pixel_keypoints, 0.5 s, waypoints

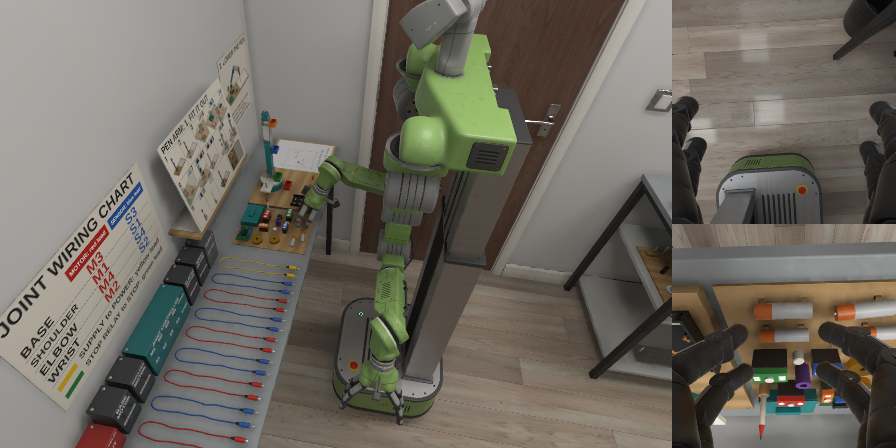R -121 -32 1500, -44 59 68, -16 69 -70, 53, tips 18 -35 147, 18 34 146, -18 35 147, -18 -34 147. L 93 471 1033, -12 90 42, -97 -20 15, 126, tips 18 74 147, 18 -74 147, -18 -74 147, -18 74 147. Base. Camera 1082, 4 -71 -71

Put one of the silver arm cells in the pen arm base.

R480464512469482514465505509t500500500i500500500m500500500r500500500 L542719500 B500500500
